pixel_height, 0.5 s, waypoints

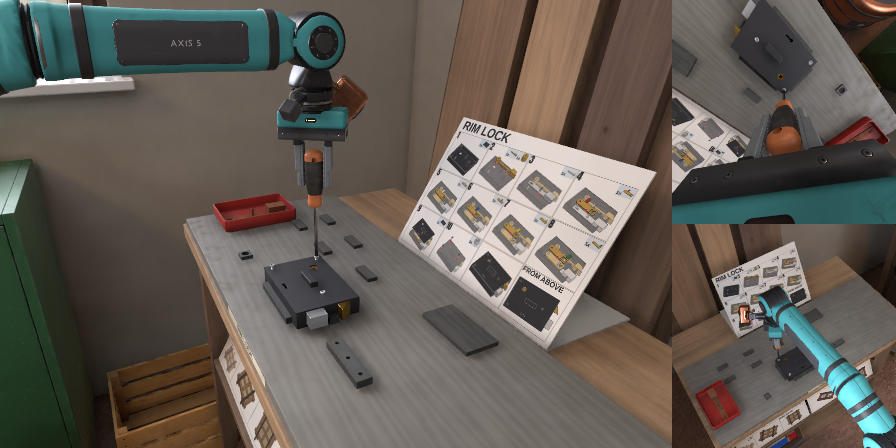R -37 270 795, 0 100 0, -99 0 14, 33. Camera 478, 0 41 91, 100 0 0

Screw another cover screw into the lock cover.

R313178207499599501490
